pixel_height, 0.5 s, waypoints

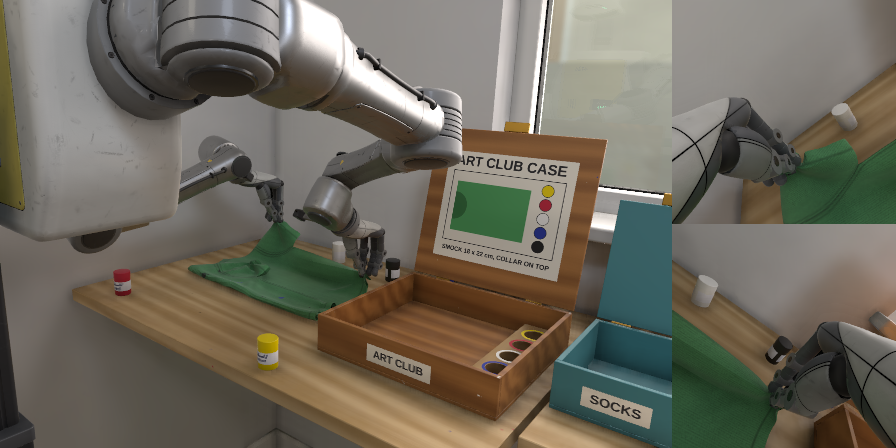R 72 408 1215, 14 97 18, 63 -23 74, 0, tips 17 43 135, 26 55 136, 7 54 136, -11 51 132. L -150 349 1435, 16 97 18, -66 24 -71, 0, tips 19 -53 134, 28 -57 137, 5 -44 130, -11 -51 131. Base. Camera 471, 1 25 97, 100 -2 0

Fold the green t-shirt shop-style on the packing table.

R363268063502500498500t506542477i494478489m498485492r500500500 L270215126502498498500t505464479i490527487m501500499r500499500
